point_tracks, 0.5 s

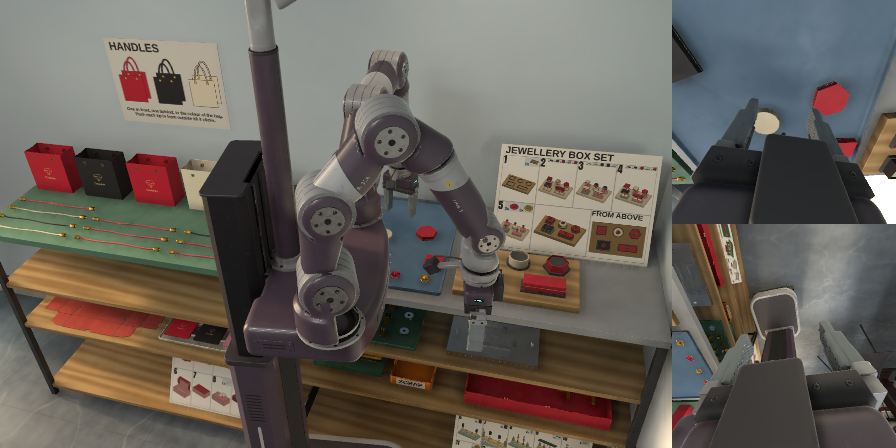R 269 198 1222, 5 82 57, -15 57 -81, 94. L 194 -46 1888, 6 82 56, 84 26 -48, 69. Base. Camera 1122, -6 -82 -57
0: (477.6, 277.0, 1.154)
1: (472.2, 304.9, 1.268)
2: (473.9, 345.9, 1.176)
10: (399.5, 173.1, 1.820)
11: (413.0, 211.5, 1.866)
12: (386.7, 204.1, 1.909)
base: (0.000, 0.000, 0.000)

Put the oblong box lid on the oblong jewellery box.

0: (477.5, 276.9, 1.154)
1: (472.2, 304.9, 1.268)
2: (473.9, 345.9, 1.176)
10: (370.0, 161.2, 1.890)
11: (385.0, 196.2, 1.948)
12: (357.1, 193.6, 1.969)
